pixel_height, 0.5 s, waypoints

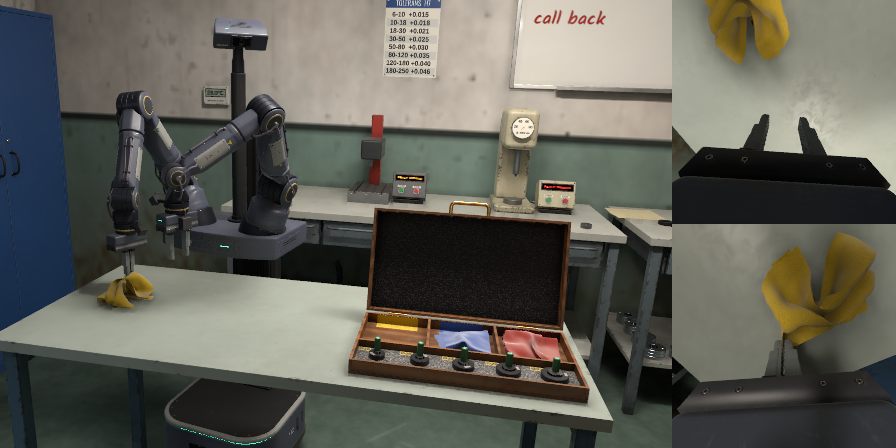R -620 576 1631, 0 100 -1, -57 -1 -82, 2. L -436 483 1530, 0 100 0, 59 0 81, 41. Base. Camera 636, 1 24 97, 100 -3 0

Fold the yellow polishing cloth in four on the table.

R136255097500521500498 L177252153 B500500500
